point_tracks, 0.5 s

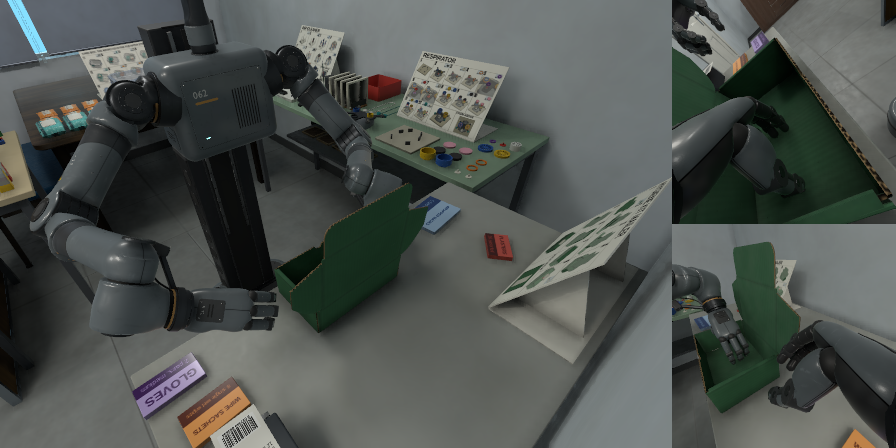R -149 144 651, 24 20 95, 96 5 -26, 35, tips 16 21 124, 26 73 124, 6 72 125, -15 73 121. L 41 113 879, 9 76 64, 70 -50 50, 68, tips 16 -4 123, 27 -88 125, 6 -90 125, -16 -89 121. Base. Camera 1458, -4 -78 -62
0: (219.1, 301.0, 0.538)
1: (242.0, 299.0, 0.658)
2: (268.6, 302.0, 0.644)
3: (0.016, 0.021, 0.124)
4: (0.026, 0.073, 0.124)
5: (0.006, 0.072, 0.125)
6: (-0.015, 0.073, 0.121)
10: (348.4, 232.6, 0.802)
11: (363.0, 258.3, 0.901)
12: (339.0, 278.3, 0.857)
13: (0.016, -0.004, 0.123)
14: (0.027, -0.088, 0.125)
15: (0.006, -0.090, 0.125)
16: (-0.016, -0.089, 0.121)
base: (0.000, 0.000, 0.000)

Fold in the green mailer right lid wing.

0: (204.8, 328.3, 0.520)
1: (247.1, 308.3, 0.638)
2: (270.0, 319.9, 0.613)
3: (0.017, 0.022, 0.123)
6: (-0.015, 0.072, 0.121)
10: (347.5, 238.0, 0.808)
11: (363.4, 260.6, 0.911)
12: (338.1, 282.8, 0.866)
13: (0.017, -0.004, 0.123)
14: (0.027, -0.092, 0.124)
15: (0.006, -0.098, 0.126)
